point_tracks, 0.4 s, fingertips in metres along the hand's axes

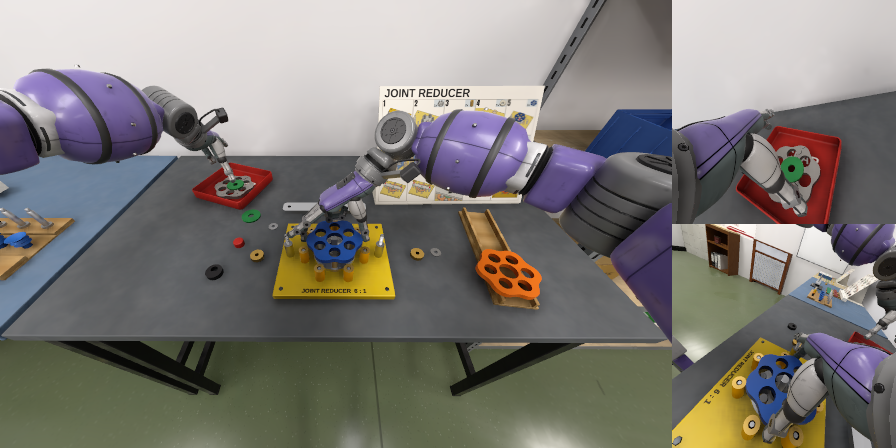R 6 30 467, 1 86 51, -100 4 -5, 96, tips 12 -9 123, 27 143 98, 5 120 123, -10 35 63. L -298 -158 627, 20 62 76, 42 65 -63, 96, tips 14 7 124, 27 -143 98, 4 -135 117, -10 -35 63. Base. Head 0 45. Camera 419, 0 -71 -71
0: (338.2, 182.6, 0.406)
1: (365.7, 236.4, 0.470)
2: (310.1, 238.6, 0.464)
3 thumb: (0.012, -0.009, 0.123)
4 index: (0.027, 0.143, 0.098)
5 middle: (0.005, 0.120, 0.123)
6 ring: (-0.010, 0.035, 0.063)
10: (200.4, 126.1, 0.535)
11: (231.1, 177.4, 0.590)
12: (226.2, 157.0, 0.664)
13 thumb: (0.014, 0.007, 0.124)
14 index: (0.027, -0.143, 0.098)
15 middle: (0.004, -0.135, 0.117)
16 ring: (-0.010, -0.035, 0.063)
base: (0.000, 0.000, 0.000)
head: (-0.001, 0.785)

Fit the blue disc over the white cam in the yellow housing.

0: (337.4, 183.3, 0.410)
1: (364.8, 237.0, 0.472)
2: (309.6, 239.1, 0.467)
3 thumb: (0.011, 0.002, 0.125)
4 index: (0.027, 0.144, 0.096)
5 middle: (0.005, 0.107, 0.127)
6 ring: (-0.010, 0.035, 0.064)
10: (200.4, 126.1, 0.536)
11: (231.1, 177.5, 0.590)
12: (226.3, 157.0, 0.664)
13 thumb: (0.014, 0.008, 0.124)
14 index: (0.027, -0.144, 0.096)
head: (0.001, 0.784)
